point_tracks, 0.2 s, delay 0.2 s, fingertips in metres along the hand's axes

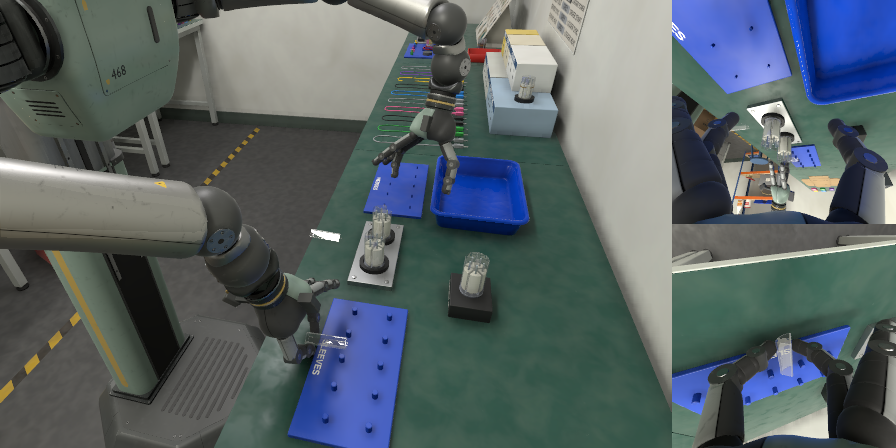R -40 182 687, 34 62 71, 20 -79 58, 15, tips 0 -17 144, 23 99 133, 0 16 146, -23 96 134. L 182 -99 926, -20 93 30, 80 33 -50, 105, tips 0 62 145, 23 -102 129, 0 -61 147, -23 -102 129. Base. Camera 568, -3 -81 -58
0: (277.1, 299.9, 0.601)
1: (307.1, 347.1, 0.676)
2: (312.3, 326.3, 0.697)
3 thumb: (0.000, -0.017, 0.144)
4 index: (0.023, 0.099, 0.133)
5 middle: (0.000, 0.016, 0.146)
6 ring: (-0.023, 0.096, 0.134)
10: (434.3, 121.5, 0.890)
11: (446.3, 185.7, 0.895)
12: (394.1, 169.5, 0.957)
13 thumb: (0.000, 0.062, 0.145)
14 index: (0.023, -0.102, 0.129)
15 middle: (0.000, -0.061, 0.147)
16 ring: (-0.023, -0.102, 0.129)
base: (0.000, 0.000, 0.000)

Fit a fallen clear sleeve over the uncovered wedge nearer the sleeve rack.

0: (277.6, 298.2, 0.600)
1: (308.7, 341.2, 0.679)
2: (311.7, 329.3, 0.691)
3 thumb: (0.000, -0.016, 0.144)
4 index: (0.023, 0.099, 0.132)
5 middle: (0.000, 0.012, 0.145)
6 ring: (-0.023, 0.098, 0.133)
10: (434.3, 121.6, 0.890)
11: (446.5, 185.8, 0.895)
12: (394.0, 169.5, 0.958)
13 thumb: (0.000, 0.063, 0.145)
